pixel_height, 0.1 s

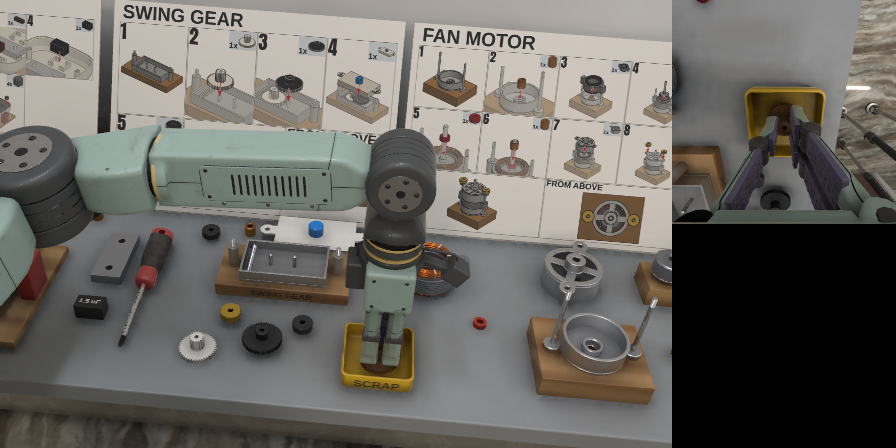R 84 652 593, 0 100 0, -8 0 -100, 13. Camera 686, 3 62 78, 100 -5 0

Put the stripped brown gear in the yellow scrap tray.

R380344033500500500514
